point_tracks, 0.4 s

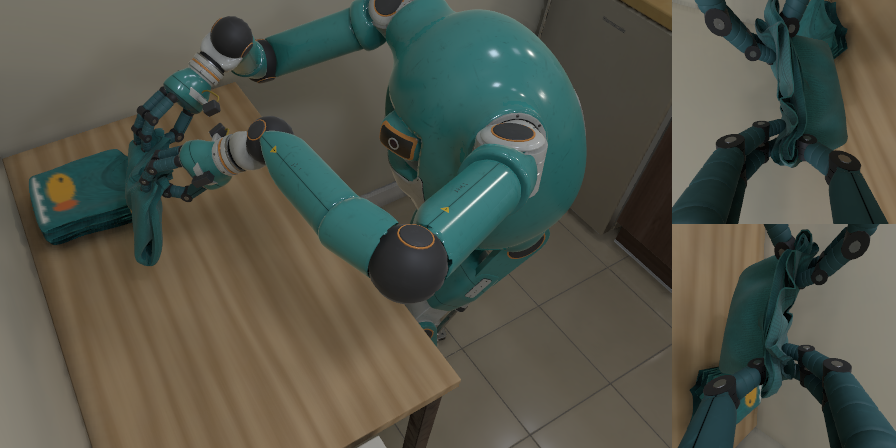R -330 -144 1058, -63 77 0, -37 -30 -88, 4, tips 0 -15 147, 12 5 147, -12 7 147. L -297 -66 989, -86 24 45, 50 61 62, 0, tips 0 11 146, 12 -6 147, -12 -6 147. Base. Camera 1793, 0 -64 -76
0: (189.8, 87.5, 1.057)
1: (150.8, 143.6, 1.068)
2: (142.1, 137.9, 1.048)
3: (0.000, -0.015, 0.147)
4: (0.012, 0.005, 0.147)
5: (-0.012, 0.007, 0.147)
10: (209.6, 162.0, 0.935)
11: (157.6, 186.8, 0.996)
12: (149.3, 178.8, 0.983)
13: (0.000, 0.011, 0.146)
14: (0.012, -0.006, 0.147)
15: (-0.012, -0.006, 0.147)
base: (0.000, 0.000, 0.000)

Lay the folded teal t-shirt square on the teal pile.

0: (190.9, 86.7, 1.057)
1: (151.1, 142.3, 1.066)
2: (143.8, 137.5, 1.049)
3: (0.000, 0.007, 0.137)
4: (0.012, -0.010, 0.140)
5: (-0.012, -0.008, 0.140)
10: (210.9, 161.2, 0.935)
11: (158.7, 185.9, 0.995)
12: (150.4, 177.9, 0.983)
13: (0.000, -0.010, 0.136)
14: (0.012, 0.010, 0.140)
15: (-0.012, 0.009, 0.140)
base: (0.061, -0.003, -0.047)
